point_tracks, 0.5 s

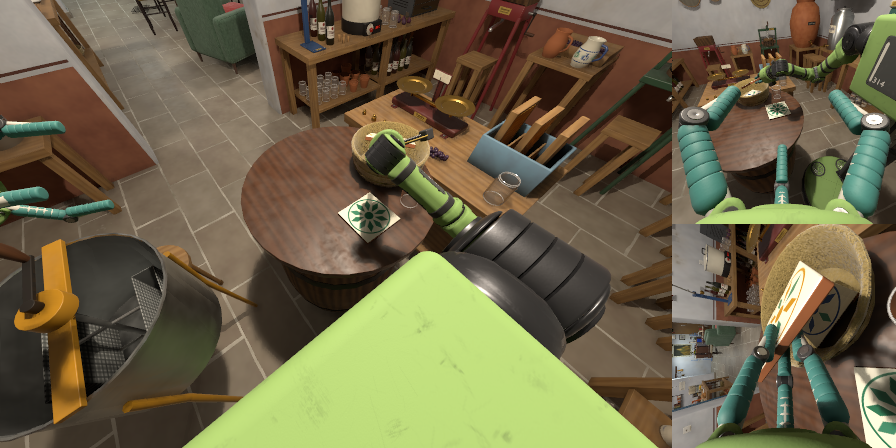R 152 -234 660, 23 -42 88, 77 63 10, 19. L -305 -57 270, 93 -25 28, 36 46 -81, 102. Camera 597, 0 -55 -83
0: (386.1, 147.3, 0.555)
1: (382.6, 137.4, 0.658)
2: (392.8, 146.5, 0.662)
10: (-68.3, 196.5, 0.236)
11: (41.4, 193.4, 0.221)
12: (100.1, 161.8, 0.319)

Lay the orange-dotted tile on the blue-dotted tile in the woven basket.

0: (401.8, 117.5, 0.573)
1: (392.7, 121.1, 0.686)
2: (398.0, 125.2, 0.688)
10: (-69.2, 197.1, 0.236)
11: (40.6, 194.0, 0.220)
12: (99.6, 162.2, 0.319)
